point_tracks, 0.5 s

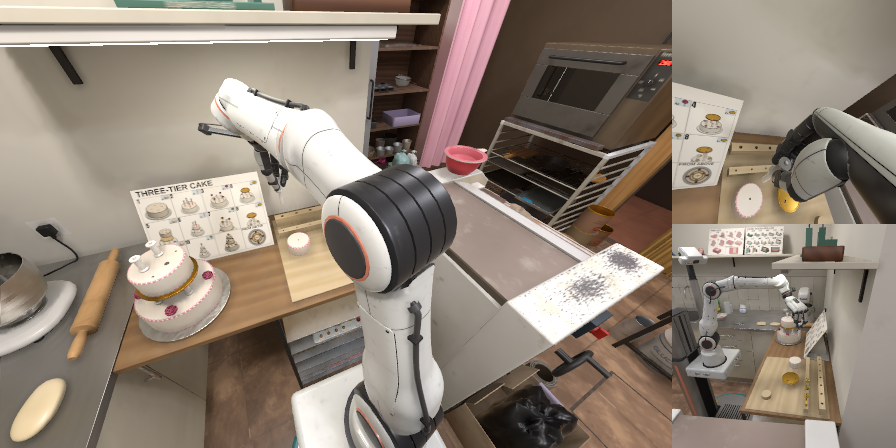R -189 -135 726, 0 74 68, 21 -66 72, 5, tips 21 51 176, 34 78 178, 8 76 177, -15 61 79, -31 59 72. Base. Camera 1599, 0 -75 -66
0: (269.5, 145.4, 0.645)
1: (275.2, 183.4, 0.717)
2: (278.3, 179.4, 0.735)
3: (0.021, 0.051, 0.176)
4: (0.034, 0.078, 0.178)
5: (0.008, 0.076, 0.177)
6: (-0.015, 0.061, 0.079)
7: (-0.031, 0.059, 0.072)
base: (0.000, 0.000, 0.000)

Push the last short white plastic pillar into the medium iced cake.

0: (223.4, 150.1, 0.570)
1: (235.1, 191.9, 0.642)
2: (238.8, 188.2, 0.657)
3: (0.022, 0.058, 0.174)
4: (0.032, 0.073, 0.177)
5: (0.009, 0.075, 0.176)
7: (-0.030, 0.059, 0.073)
